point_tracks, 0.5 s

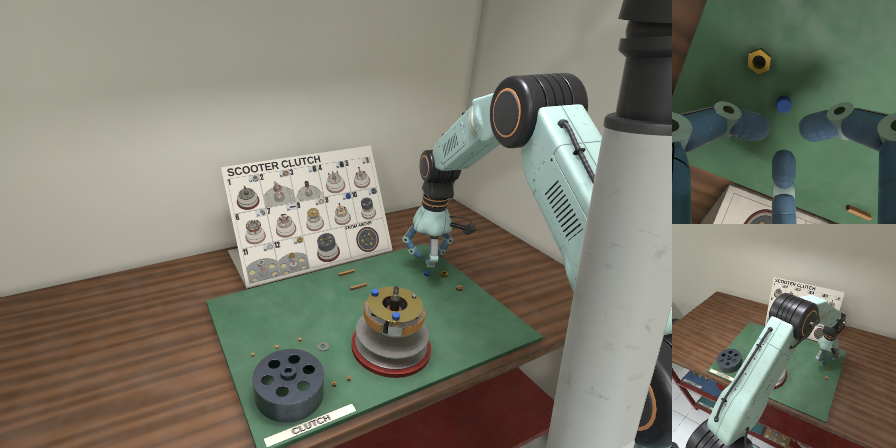R 230 90 1094, -1 88 48, -88 22 -43, 25, tips 0 -21 133, 18 10 132, -18 10 133. Base. Camera 654, 1 -88 -48
0: (432.1, 216.5, 1.037)
1: (433.5, 256.6, 1.104)
2: (419.3, 261.2, 1.084)
3: (0.000, -0.021, 0.133)
4: (0.018, 0.010, 0.132)
5: (-0.018, 0.010, 0.133)
base: (0.000, 0.000, 0.000)

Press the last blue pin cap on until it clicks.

0: (432.1, 228.8, 1.052)
1: (433.4, 267.5, 1.119)
2: (419.4, 272.3, 1.100)
4: (0.018, 0.011, 0.132)
